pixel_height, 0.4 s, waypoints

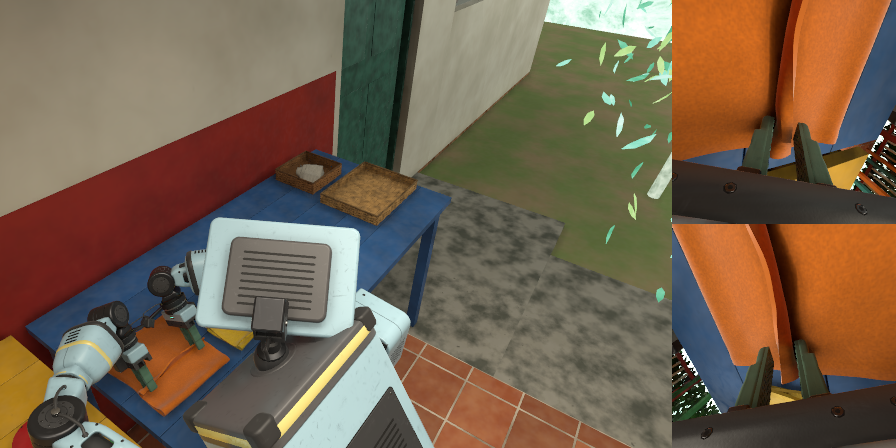R -345 1065 874, 40 87 -29, -70 50 51, 24. L -435 1066 738, 40 87 -29, 70 -50 -51, 22. Base. Camera 1090, 3 59 81, 100 -5 0

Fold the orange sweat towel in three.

R182332034517500524505 L134371034517500524507 B500500500
